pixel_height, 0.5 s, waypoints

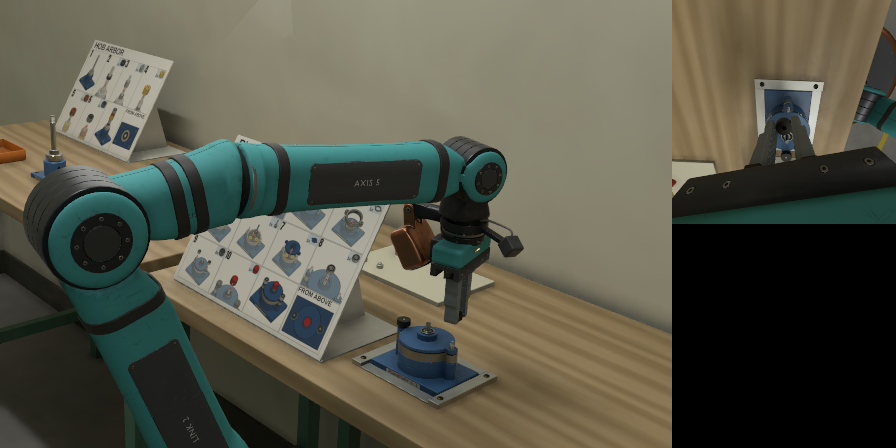R 210 575 1262, 1 100 2, -53 2 -85, 21. Base. Camera 696, 2 33 94, 100 -5 0

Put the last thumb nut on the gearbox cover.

R453326098498496501492 B500500500
